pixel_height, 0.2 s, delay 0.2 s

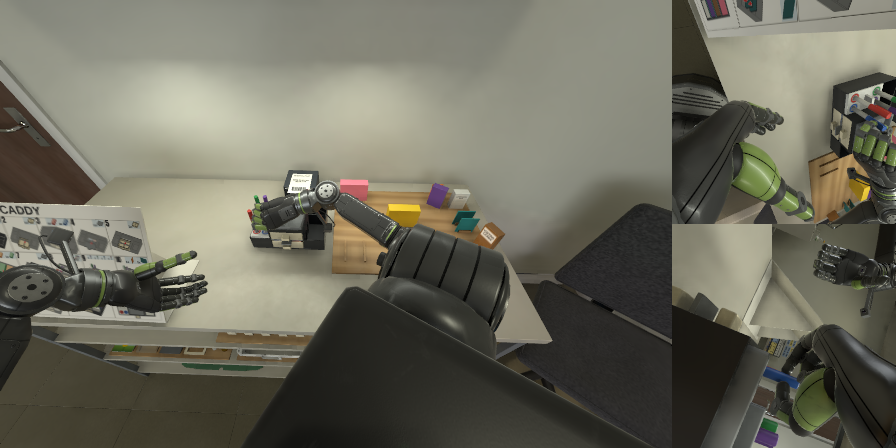R -226 492 492, -80 34 50, -54 -2 -84, 2, tips 17 34 106, 18 58 108, 7 44 66, -10 42 58, -22 40 53. L -299 438 275, 83 20 52, 28 -96 -8, 96, tips 15 12 123, 21 -106 124, 4 -106 125, -13 -107 122, -28 -104 102. Base. Head -58 47. Camera 620, 0 73 68, 100 0 0

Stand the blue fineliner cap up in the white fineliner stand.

R257214128500500500507t500495500i500505499m500499503r500500502l500500502 L194268182t500500500i500500500m500500500 B500500500
